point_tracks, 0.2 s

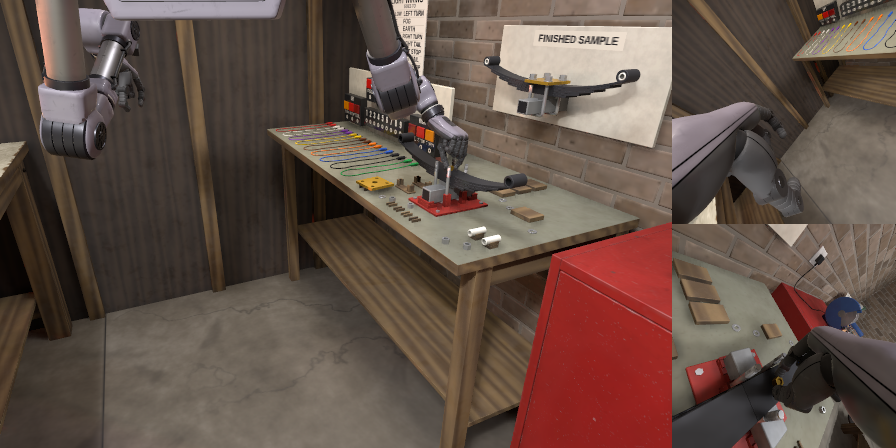R 324 -165 1267, -2 96 28, 82 17 -54, 2, tips 14 34 124, 21 58 125, 5 45 63, -12 43 56, -28 41 51. L -535 -307 1187, 0 91 42, 7 41 -91, 38, tips 15 -10 115, 24 -82 117, 5 -43 74, -11 -40 66, -27 -38 59. Base. Camera 1353, -1 -91 -41
0: (454.5, 120.4, 1.234)
1: (446.7, 163.7, 1.273)
2: (454.3, 164.5, 1.261)
3: (0.014, 0.034, 0.124)
4: (0.021, 0.058, 0.125)
5: (0.005, 0.045, 0.063)
6: (-0.012, 0.043, 0.056)
7: (-0.028, 0.041, 0.051)
10: (122.5, 58.0, 1.137)
11: (127.8, 108.4, 1.161)
12: (135.4, 104.4, 1.213)
13: (0.015, -0.010, 0.115)
14: (0.024, -0.082, 0.117)
15: (0.005, -0.043, 0.074)
16: (-0.011, -0.040, 0.066)
17: (-0.027, -0.038, 0.059)
base: (0.000, 0.000, 0.000)

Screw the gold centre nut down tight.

0: (451.2, 121.0, 1.234)
1: (446.1, 164.9, 1.268)
2: (454.2, 164.6, 1.265)
3: (0.014, 0.034, 0.123)
4: (0.021, 0.057, 0.125)
5: (0.005, 0.044, 0.062)
7: (-0.028, 0.040, 0.051)
10: (122.3, 57.9, 1.137)
11: (127.6, 108.4, 1.160)
12: (135.2, 104.5, 1.213)
13: (0.016, -0.010, 0.115)
